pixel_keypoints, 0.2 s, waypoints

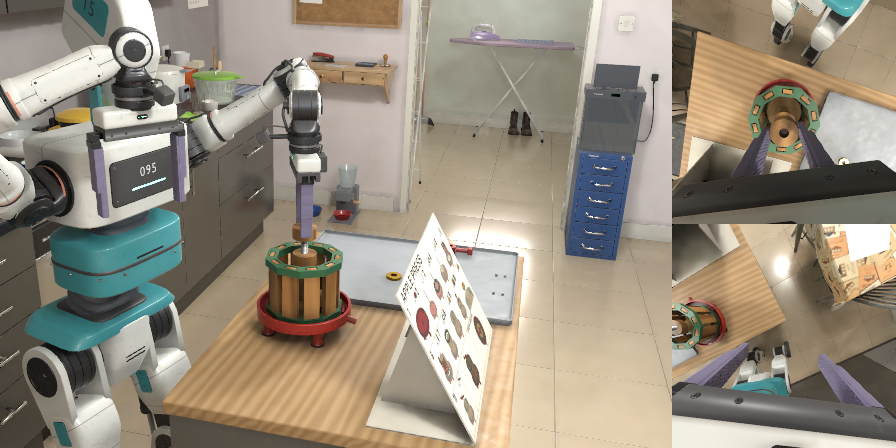R -332 -38 1267, -2 94 35, -77 21 -60, 128. L -67 5 1564, -2 93 36, -18 -36 92, 51. Base. Camera 1679, 2 -94 -35

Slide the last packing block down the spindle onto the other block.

R302363500345453501266478499 L468435505465508502470523508 B500500500
